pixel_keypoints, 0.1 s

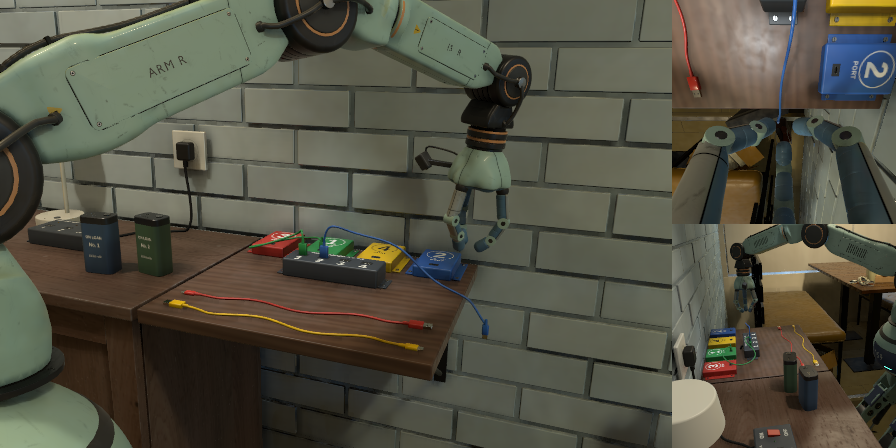R 210 26 926, -11 95 29, 77 -11 63, 22, tips 0 -19 147, 17 10 146, -16 9 146. Base. Camera 1159, 1 -97 -26

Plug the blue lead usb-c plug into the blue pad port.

R659434495636546495655540498t500500500i500500500m500500500 B500500500
